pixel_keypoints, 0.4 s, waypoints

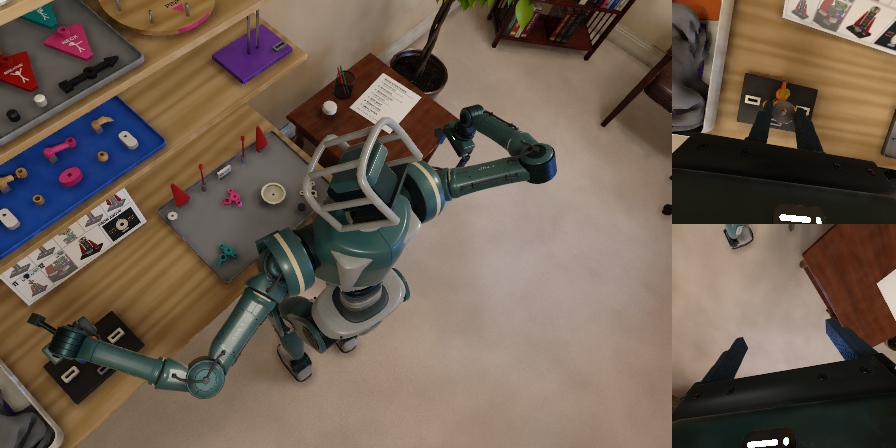R 385 -234 1691, -15 45 88, -39 -84 37, 110. L -666 286 1251, -43 15 89, 66 -62 43, 30. Base. Camera 1553, 15 -45 -88

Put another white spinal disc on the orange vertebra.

R624364500 L237673509242665503235673513 B500500500
